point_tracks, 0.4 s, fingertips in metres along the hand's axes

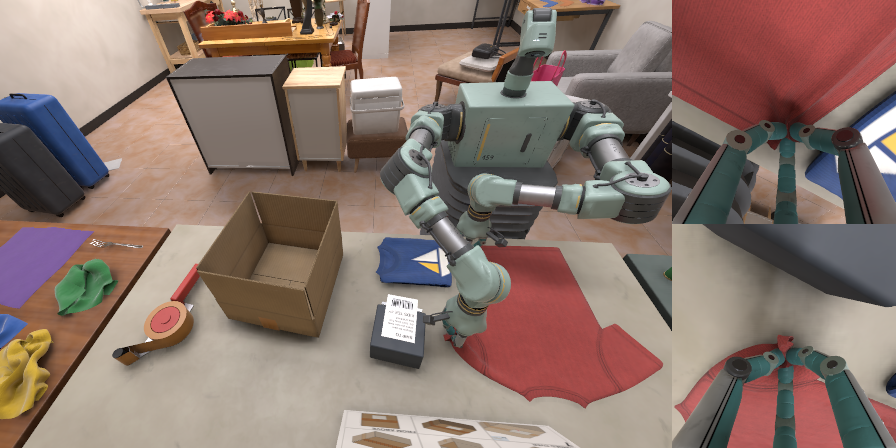R 300 276 747, 7 70 71, 33 -69 64, 2, tips 0 -7 147, 9 6 146, -7 6 146. L 404 79 934, 7 70 71, -50 64 -59, 4, tips 0 15 144, 8 0 145, -7 1 146. Base. Camera 1561, -7 -70 -71
0: (466.7, 309.9, 0.662)
1: (454.7, 337.7, 0.740)
2: (455.3, 329.6, 0.754)
3 thumb: (0.000, -0.007, 0.147)
4 index: (0.009, 0.006, 0.146)
5 middle: (-0.007, 0.006, 0.146)
10: (474.5, 221.1, 0.849)
11: (463.5, 251.0, 0.927)
12: (465.3, 245.6, 0.941)
13 thumb: (0.000, 0.015, 0.144)
14 index: (0.008, 0.000, 0.145)
15 middle: (-0.007, 0.001, 0.146)
base: (0.000, 0.000, 0.000)

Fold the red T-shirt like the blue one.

0: (467.3, 308.6, 0.658)
1: (454.5, 342.7, 0.726)
2: (456.2, 322.6, 0.761)
3 thumb: (0.000, 0.021, 0.127)
4 index: (-0.023, -0.014, 0.119)
5 middle: (0.024, -0.013, 0.118)
10: (474.5, 220.9, 0.847)
11: (462.7, 253.2, 0.919)
12: (466.3, 243.0, 0.945)
13 thumb: (0.000, -0.004, 0.132)
14 index: (-0.025, 0.014, 0.118)
15 middle: (0.025, 0.015, 0.117)
